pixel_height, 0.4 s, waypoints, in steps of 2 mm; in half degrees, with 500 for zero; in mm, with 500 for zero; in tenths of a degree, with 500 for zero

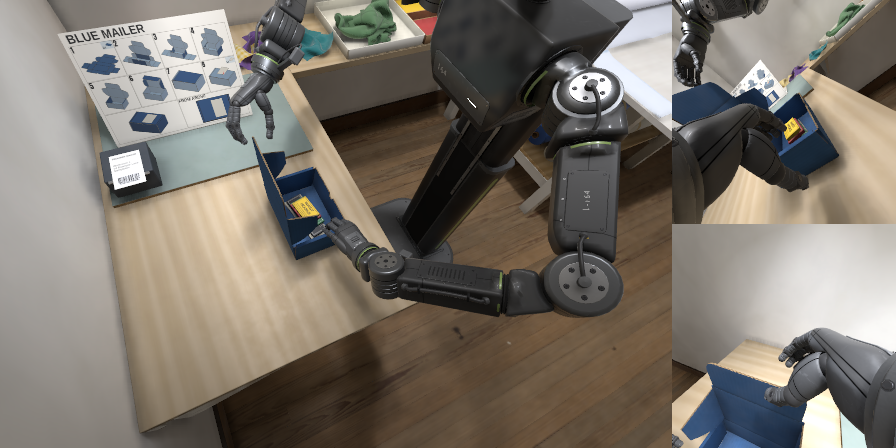R -116 496 470, 20 78 -59, -90 -10 -43, 40, tips 13 13 105, 18 65 105, 3 65 105, -10 66 102, -23 68 91. L 84 703 347, -18 94 29, 48 34 -81, 66, tips 12 0 105, 18 -78 106, 3 -78 106, -10 -79 102, -23 -80 90. Base. Camera 1597, 8 87 48, 100 -9 0

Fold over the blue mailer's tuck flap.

R255135552501499497499t500500500i500500500m500500500r500500500l500499500 L340243433500500500501t500500500i500500500m500499500r500500500l500500500 B500500500
